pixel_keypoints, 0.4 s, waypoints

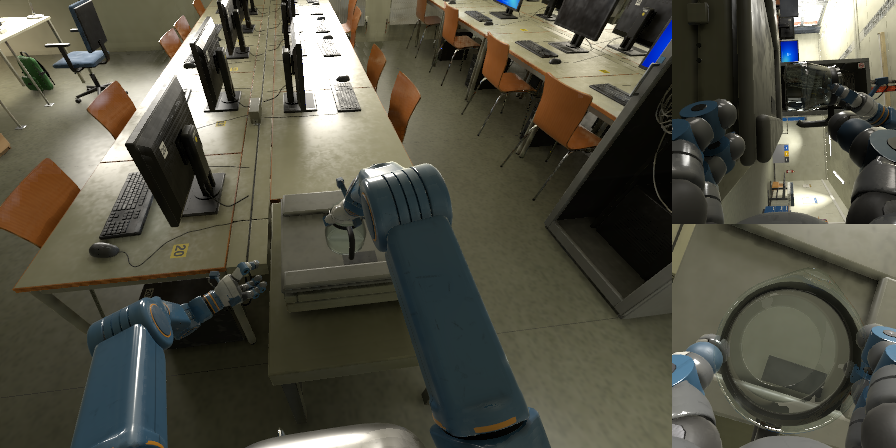R 27 -23 907, -17 21 96, 92 -32 23, 90, tips 0 -52 117, 15 62 119, -16 60 120. L -239 152 910, 75 -47 46, 0 -70 -72, 64, tips 0 44 116, 15 -43 117, -15 -43 117. Camera 1681, 0 -69 -72

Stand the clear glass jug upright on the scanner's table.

R523538339494559360528539361t500519498i499487503m502489502 L381611500416565503421586496t500500500i500500500m500500500
